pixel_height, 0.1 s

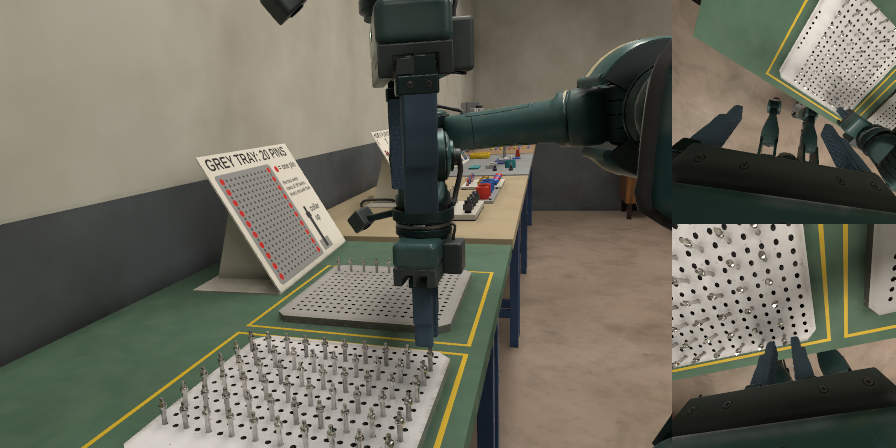R 93 256 598, 0 100 0, 36 0 93, 20. L 53 50 393, 0 100 0, 3 0 100, 110. Base. Camera 319, -1 19 98, 100 7 0

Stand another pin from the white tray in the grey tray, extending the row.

R427337054 L410182268
